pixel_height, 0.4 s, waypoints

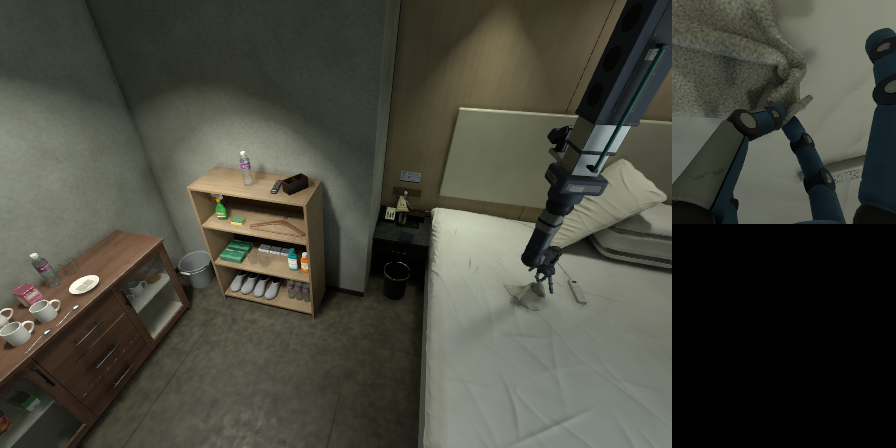R 1293 1439 1336, 6 100 4, 98 -7 18, 0, tips 0 -7 149, 90 0 145, -1 8 148, -101 0 140. Base. Camera 1529, 0 60 80, 100 0 0

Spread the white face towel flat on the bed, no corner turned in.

R536279116500474493500t500533476i501500500m501459465r499500499 B500500500
